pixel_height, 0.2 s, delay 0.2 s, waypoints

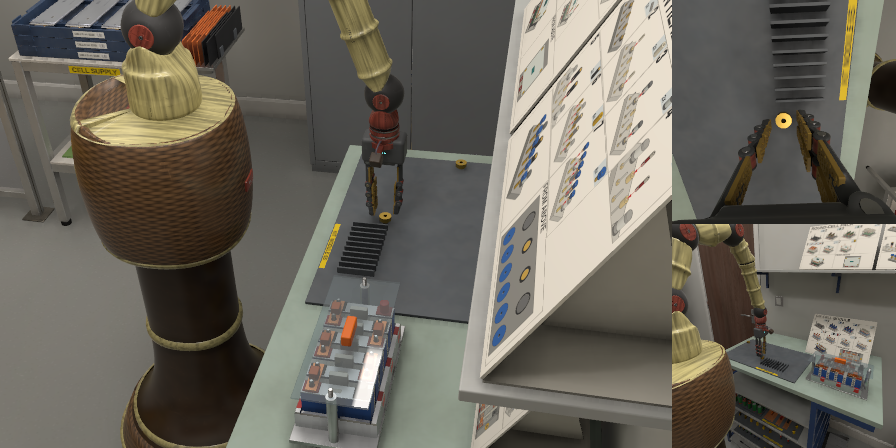R 62 1080 1528, 0 100 0, -98 0 22, 40. Base. Camera 1136, -3 59 80, 100 4 0

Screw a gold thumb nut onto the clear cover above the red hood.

R384211035500501500500 B500499500
